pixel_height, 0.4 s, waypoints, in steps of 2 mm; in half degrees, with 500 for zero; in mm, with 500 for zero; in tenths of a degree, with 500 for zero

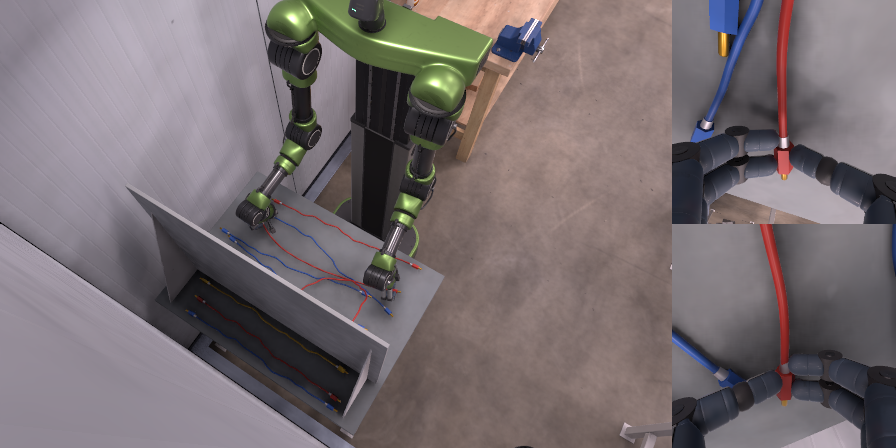R -347 1829 860, -25 96 14, -82 -13 -56, 5, tips 0 -10 126, 12 12 129, -12 12 130. L 158 1829 570, 20 96 -19, 32 12 94, 8, tips 0 13 128, 12 -12 130, -12 -12 130. Base. Camera 2692, -3 91 42, 100 3 0

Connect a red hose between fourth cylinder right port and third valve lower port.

R260219440496500506495t500511495i500489495m500489494 L392289440494500502492t500496498i500505498m500506498 B500500500
